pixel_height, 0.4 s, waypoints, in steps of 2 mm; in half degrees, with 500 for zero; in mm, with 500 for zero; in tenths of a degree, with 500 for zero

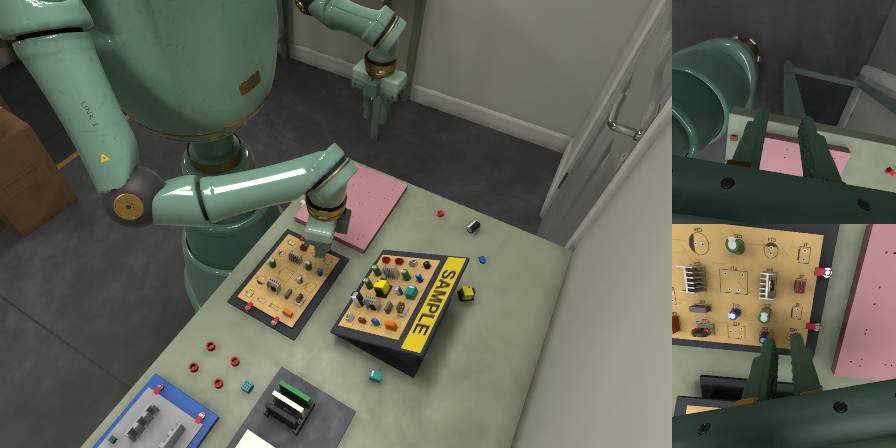R -18 715 506, -6 100 1, 20 0 98, 14. L 102 678 862, 0 100 0, 86 0 -51, 30. Base. Camera 1585, 1 79 62, 100 -1 0

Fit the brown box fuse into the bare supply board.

R322224436518539512504 L374114454 B500500500
